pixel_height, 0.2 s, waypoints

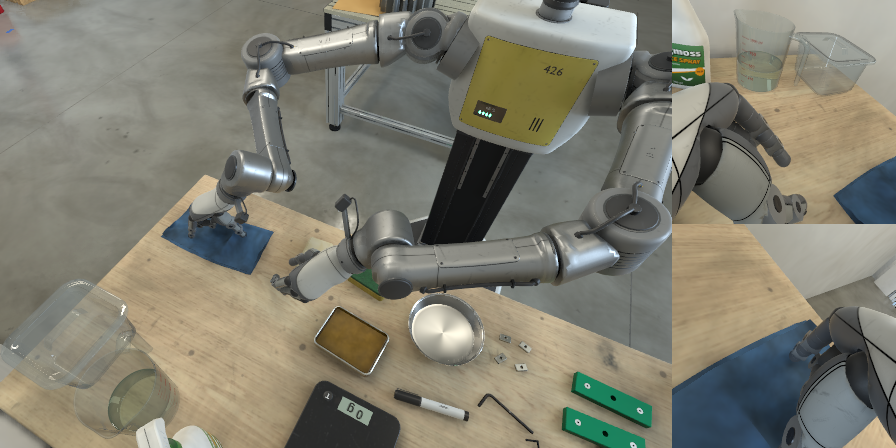R -282 745 519, 0 100 0, -100 0 2, 74, tips 9 -10 133, 16 113 134, 7 47 80, -11 43 71. L -93 644 366, -53 71 47, 62 -5 78, 17, tips 15 -28 134, 17 -74 135, 7 -47 80, -11 -44 72. Camera 759, 1 80 60, 100 -1 0

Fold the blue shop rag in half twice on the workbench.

R219234013500488500499t500500500i500500500m500500499r500500500 L285269115500500500501t500500500i500500500m500500500r500500500
